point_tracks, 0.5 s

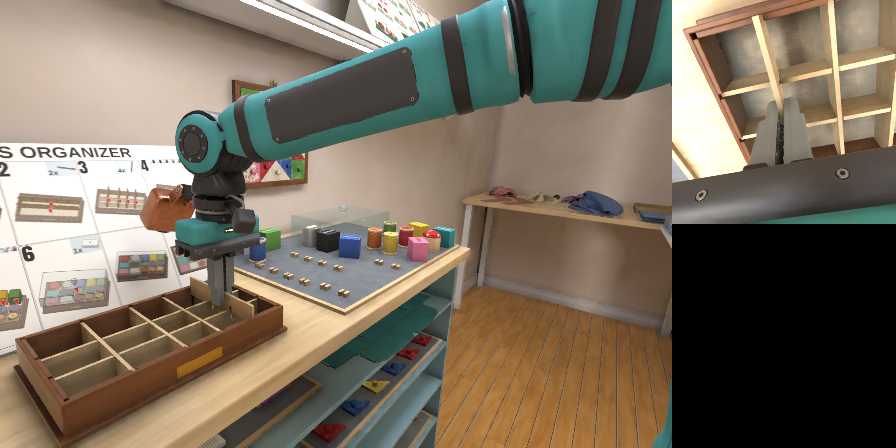R -173 108 536, -5 97 23, -62 15 -77, 3. Camera 1136, 4 -97 -22
0: (218.3, 216.9, 0.509)
1: (227.0, 292.0, 0.545)
2: (213.8, 296.7, 0.527)

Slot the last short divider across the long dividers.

0: (218.1, 222.3, 0.511)
1: (226.0, 297.2, 0.546)
2: (214.5, 301.4, 0.530)
